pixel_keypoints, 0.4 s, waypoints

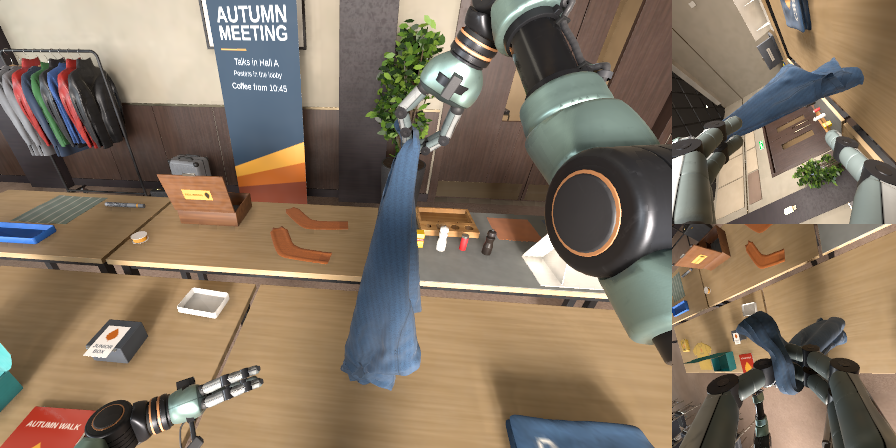R 131 -142 548, -37 62 69, 87 49 2, 0, tips 0 -6 143, 12 8 144, -12 9 145. L -170 313 632, 90 -18 39, -26 48 83, 91, tips 0 55 146, 12 -54 147, -12 -54 147. Base. Head 6 32. Camera 1700, 0 -85 -53

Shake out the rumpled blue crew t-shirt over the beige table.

R617279498568372499578380499t500519489i500485493m500485492 L352767500415736502416726497t500500500i500500500m500500500 B500500500
